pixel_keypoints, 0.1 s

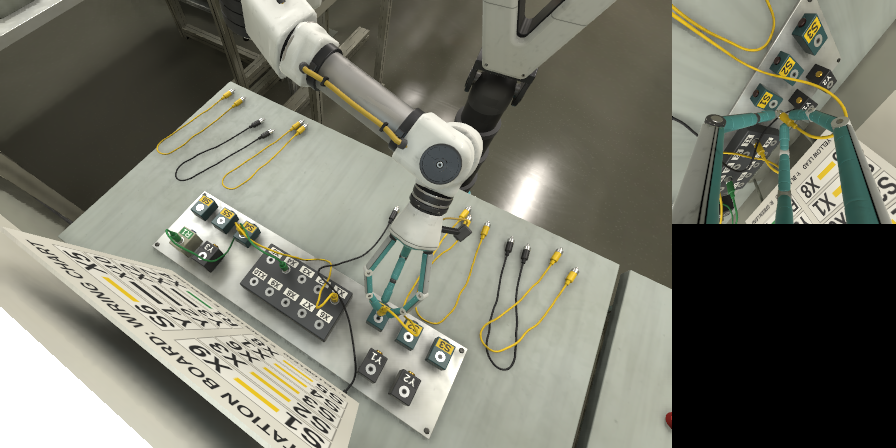R 85 146 592, -26 85 46, -35 36 -87, 18, tips 0 -22 200, 15 6 201, -7 5 199. Base. Camera 688, -2 -46 -89

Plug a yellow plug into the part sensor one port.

R568544511545619498542630519t500500500i492498498m508499497 B500500500
